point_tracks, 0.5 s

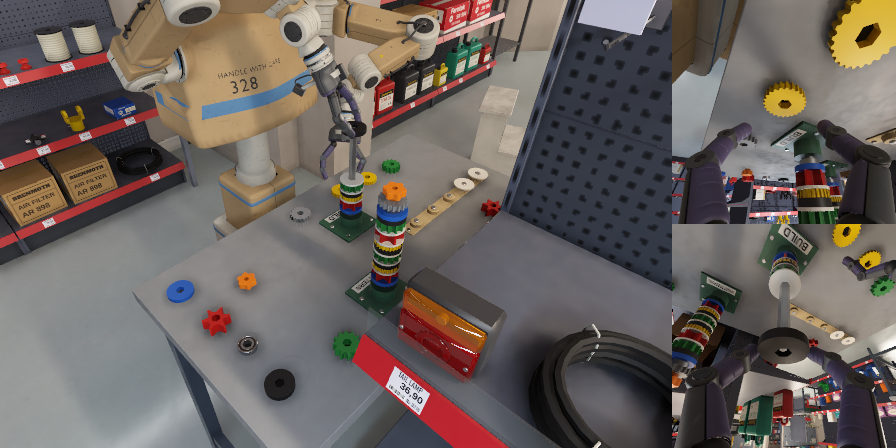R 41 -226 976, 48 74 47, 25 -63 74, 52, tips 0 -35 146, 0 34 146. L 15 -140 1245, -9 98 19, 99 11 -10, 74, tips 0 46 146, 0 -45 147. Base. Camera 754, 1 -76 -65
0: (327.2, 76.3, 0.920)
1: (349.3, 131.2, 0.950)
2: (356.2, 116.8, 1.003)
3: (0.000, -0.035, 0.146)
4: (0.000, 0.034, 0.146)
10: (344.1, 132.9, 1.223)
11: (356.2, 176.5, 1.240)
12: (324.3, 173.4, 1.250)
13: (0.000, 0.046, 0.146)
14: (0.000, -0.045, 0.147)
base: (0.000, 0.000, 0.000)

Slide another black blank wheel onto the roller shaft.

0: (327.5, 81.3, 0.927)
1: (350.1, 134.2, 0.962)
2: (355.7, 122.6, 1.005)
3: (0.000, -0.026, 0.144)
4: (0.000, 0.021, 0.144)
10: (344.1, 133.0, 1.223)
11: (356.3, 176.6, 1.240)
12: (324.3, 173.4, 1.250)
13: (0.000, 0.045, 0.146)
